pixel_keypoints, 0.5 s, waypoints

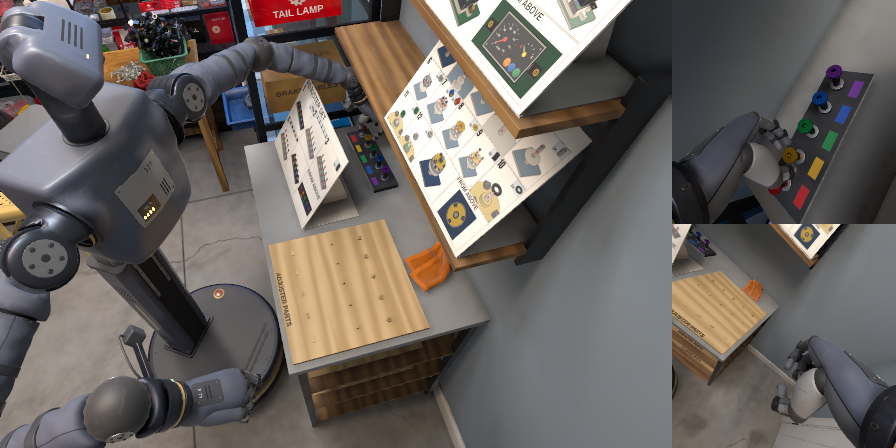R -173 294 690, 1 58 81, 93 -31 21, 11, tips 17 28 107, 17 66 108, 6 43 74, -10 40 66, -21 39 60. L 117 -320 1469, -14 55 82, -97 -25 1, 28, tips 15 -26 124, 24 -68 125, 5 -69 126, -10 -43 56, -22 -42 51. Base. Camera 1082, -1 -58 -81

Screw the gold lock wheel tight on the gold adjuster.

R380731500387767499408754501t500500500i500500500m500500498r500500500l500500499 L538322504524367492539363506t500501500i500500500m500500500r500502507l500502507 B500500500
